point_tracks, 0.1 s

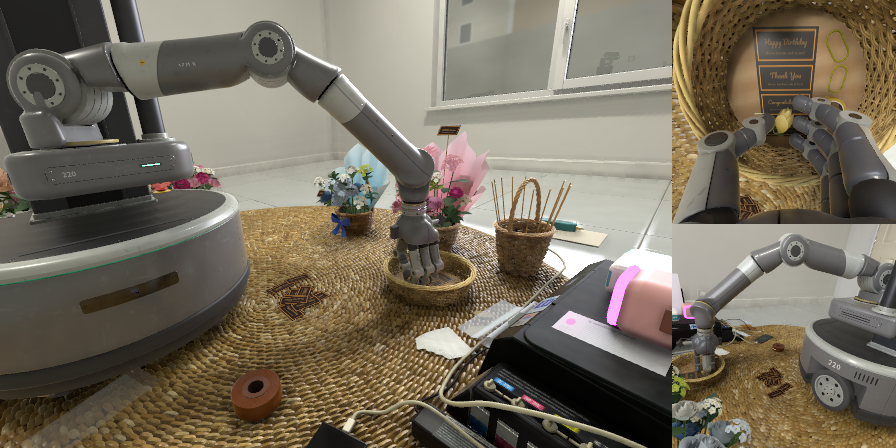R 203 137 801, 8 95 32, 41 26 -87, 24, tips 0 -24 176, 30 20 178, 0 22 178, -30 20 178. Camera 430, -6 -95 -31
0: (412.5, 232.6, 0.763)
1: (407.2, 271.9, 0.820)
2: (417.7, 278.7, 0.782)
3: (0.000, -0.024, 0.176)
4: (0.030, 0.020, 0.178)
5: (0.000, 0.022, 0.178)
6: (-0.030, 0.020, 0.178)

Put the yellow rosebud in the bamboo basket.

0: (412.6, 232.3, 0.763)
1: (406.3, 271.1, 0.824)
2: (418.8, 279.2, 0.778)
3: (0.000, -0.031, 0.176)
4: (0.030, 0.027, 0.178)
5: (0.000, 0.028, 0.178)
6: (-0.030, 0.027, 0.178)
